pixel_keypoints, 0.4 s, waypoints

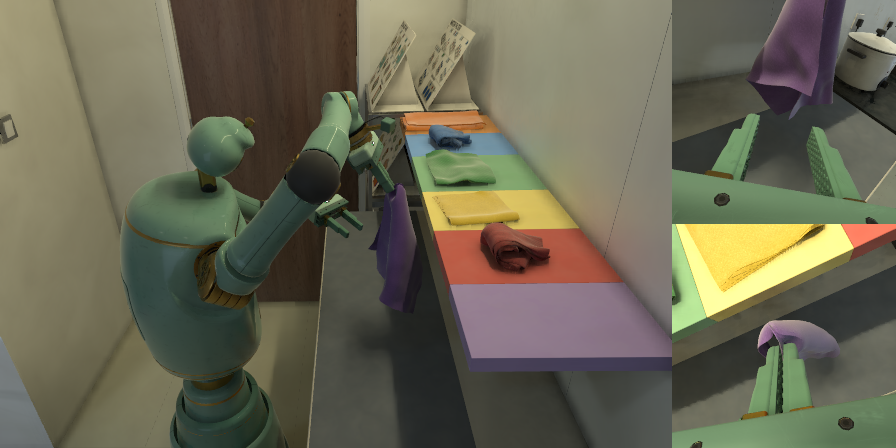R 122 -88 1143, 55 77 33, -22 51 -83, 2. L 44 14 1353, 68 56 -47, -71 36 -60, 44. Base. Camera 1767, -3 -87 -49

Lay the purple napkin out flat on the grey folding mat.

R527380496555439498553447493 L480477473508516480520503481
